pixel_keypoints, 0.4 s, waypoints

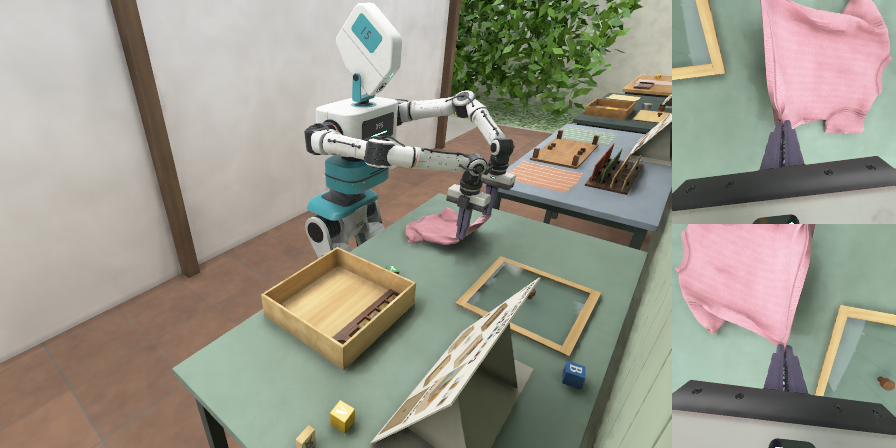R 434 36 1354, 0 86 51, 75 34 -56, 3. L 580 -46 1499, -1 86 51, -75 -34 56, 3. Base. Camera 801, -3 -88 -48

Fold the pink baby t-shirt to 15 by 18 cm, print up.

R633485505624528505633533500 L659453506652495501655496505 B500500500
